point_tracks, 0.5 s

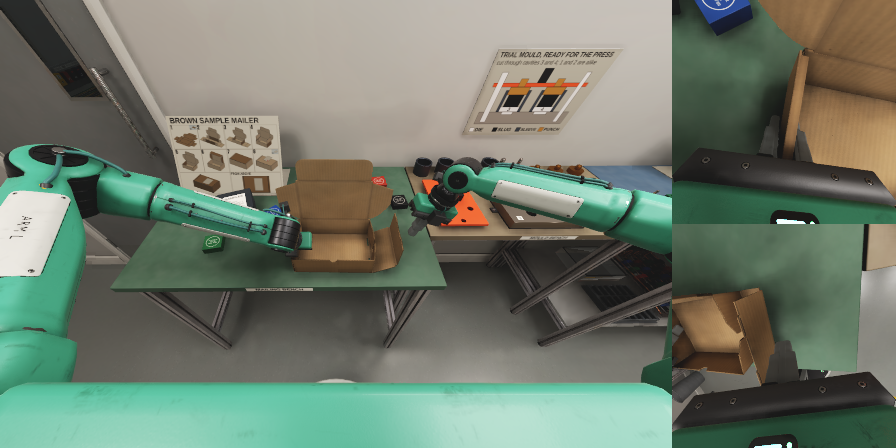R 228 21 663, -31 64 70, 95 21 22, 0. L -125 71 736, 0 23 97, 100 0 0, 13. Base. Head 0 48. Camera 617, 0 -67 -74
0: (437.4, 201.4, 0.579)
1: (409.0, 229.4, 0.661)
2: (414.9, 230.8, 0.666)
10: (289.8, 238.9, 0.619)
11: (302.1, 244.6, 0.736)
12: (292.1, 244.6, 0.736)
base: (0.000, 0.000, 0.000)
head: (0.000, 0.837)

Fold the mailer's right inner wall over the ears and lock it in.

0: (424.6, 213.6, 0.612)
1: (389.5, 235.1, 0.683)
2: (402.3, 240.0, 0.700)
10: (289.8, 241.3, 0.627)
11: (301.9, 245.9, 0.744)
12: (292.0, 245.9, 0.744)
